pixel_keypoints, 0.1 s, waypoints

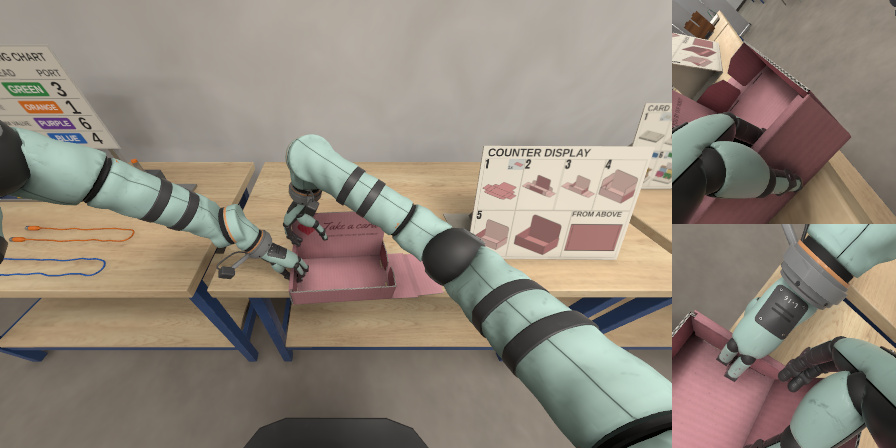R -60 35 527, 43 70 57, -88 19 43, 60, tips 13 3 105, 18 76 105, 4 76 106. L -115 135 562, 0 71 70, -100 3 -2, 5, tips 13 -42 104, 18 -60 105, 4 -60 104. Base. Head 0 37. Camera 1375, 0 -71 -70

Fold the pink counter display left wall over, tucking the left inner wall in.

R445463502489517497458526503t500499500i500500500m500501500 L446530511450576510457577509t505470483i499520493m500510496 B500500500 E502500
